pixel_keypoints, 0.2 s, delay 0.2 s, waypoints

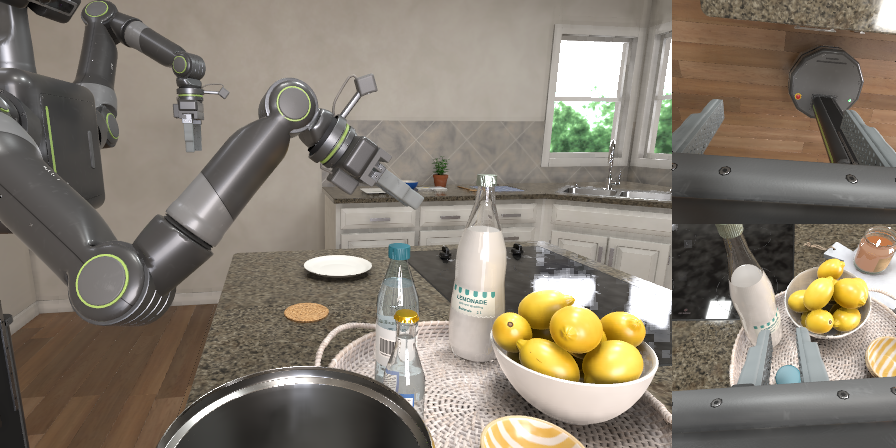R 104 -37 603, 80 52 30, 23 19 -95, 22. L -387 -210 1151, 0 98 21, 15 20 -97, 110. Camera 1308, 0 -98 -21

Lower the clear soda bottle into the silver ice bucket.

R505410507560474536582488474 L355316500
